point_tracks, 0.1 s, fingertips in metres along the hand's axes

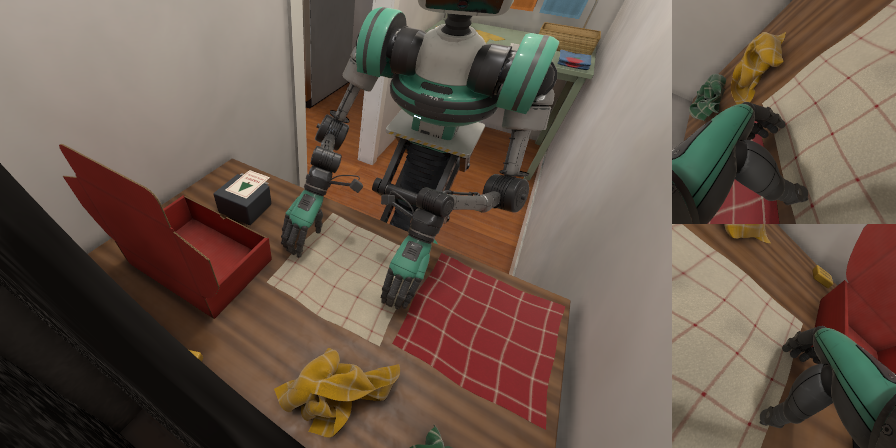R -75 45 901, -5 71 70, -51 58 -63, 85, tips 15 -3 124, 21 97 126, 4 97 126, -13 97 122, -28 98 106. L 143 147 807, -4 71 70, 51 -59 63, 86, tips 15 3 124, 21 -97 125, 4 -97 125, -13 -97 121, -28 -98 106. Base. Camera 694, 4 -71 -70
0: (306.6, 206.2, 0.817)
1: (317.8, 228.0, 0.934)
2: (295.7, 251.9, 0.868)
3 thumb: (0.015, -0.003, 0.124)
4 index: (0.021, 0.097, 0.126)
5 middle: (0.004, 0.097, 0.126)
6 ring: (-0.013, 0.097, 0.122)
7 little: (-0.028, 0.098, 0.106)
10: (403.3, 251.3, 0.724)
11: (402.4, 269.1, 0.841)
12: (385.2, 299.9, 0.774)
13 thumb: (0.015, 0.003, 0.124)
14 index: (0.021, -0.097, 0.125)
15 middle: (0.004, -0.097, 0.125)
16 ring: (-0.013, -0.097, 0.121)
17 little: (-0.028, -0.098, 0.106)
base: (0.000, 0.000, 0.000)

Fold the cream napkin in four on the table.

0: (306.6, 207.3, 0.819)
1: (317.7, 229.0, 0.936)
2: (295.7, 252.8, 0.870)
7 little: (-0.028, 0.097, 0.106)
10: (403.0, 252.3, 0.726)
11: (402.1, 270.0, 0.843)
12: (384.9, 300.7, 0.776)
13 thumb: (0.015, 0.004, 0.124)
15 middle: (0.004, -0.097, 0.126)
